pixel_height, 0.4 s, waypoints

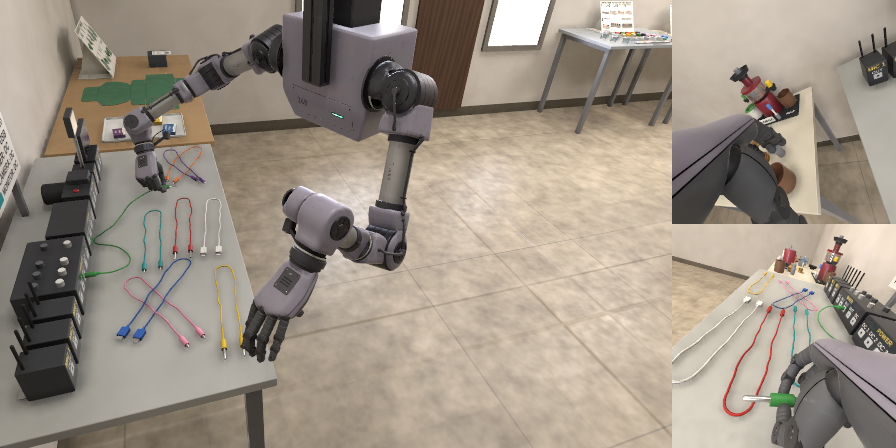R -536 851 1371, 32 94 8, 8 6 -99, 2, tips 15 33 108, 22 55 109, 5 45 63, -12 43 56, -28 40 51. L -69 635 575, 0 100 0, 67 0 74, 96, tips 15 12 123, 26 -106 124, 5 -106 125, -16 -106 122, -40 -102 103. Base. Camera 897, 4 57 82, 100 -6 0

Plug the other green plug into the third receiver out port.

R158187072506521489498t503509496i499491495m500500501r500500501l500500500 L274327262t500500500i500500500m500500500l500500500 B500500500
